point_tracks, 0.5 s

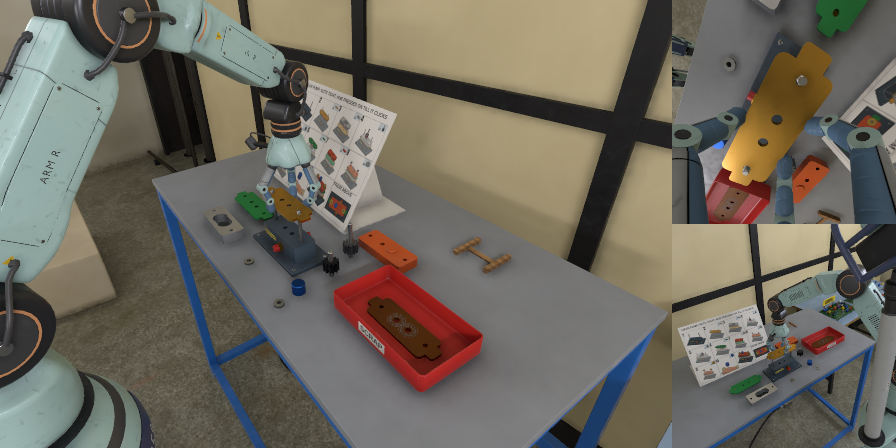R -94 -54 923, 2 84 54, 82 -32 47, 60, tips 0 -50 147, 27 17 146, -27 17 146. Base. Camera 568, -4 -84 -53
0: (287.0, 146.0, 0.858)
1: (275.1, 203.6, 0.904)
2: (307.1, 192.7, 0.942)
3: (0.000, -0.050, 0.147)
4: (0.027, 0.017, 0.146)
5: (-0.027, 0.017, 0.146)
base: (0.000, 0.000, 0.000)

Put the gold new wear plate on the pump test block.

0: (289.3, 167.5, 0.883)
1: (280.5, 221.5, 0.932)
2: (305.7, 212.3, 0.963)
3: (0.000, -0.037, 0.145)
4: (0.026, 0.009, 0.144)
5: (-0.027, 0.009, 0.144)
